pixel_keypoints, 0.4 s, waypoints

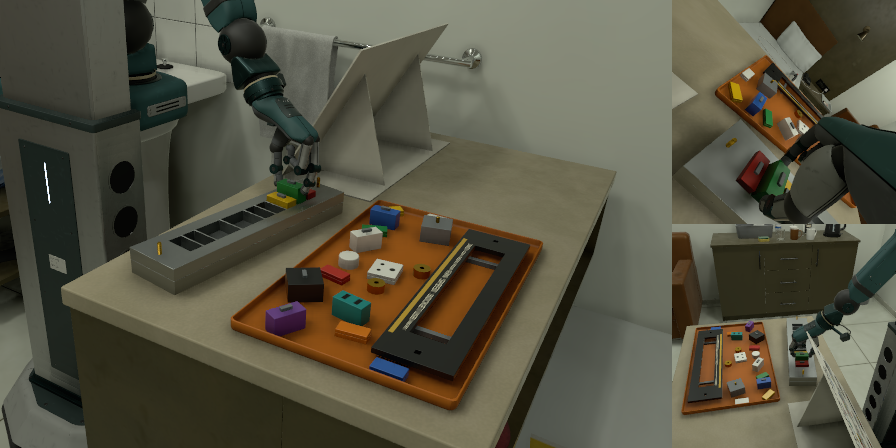R -71 -67 1088, -10 94 33, 80 27 -54, 25, tips 14 19 124, 15 73 125, 7 45 63. Base. Camera 475, 6 -90 -43

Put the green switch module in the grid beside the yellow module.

R462330502449436498462443506t502520496i502480495m500500500 B500500500
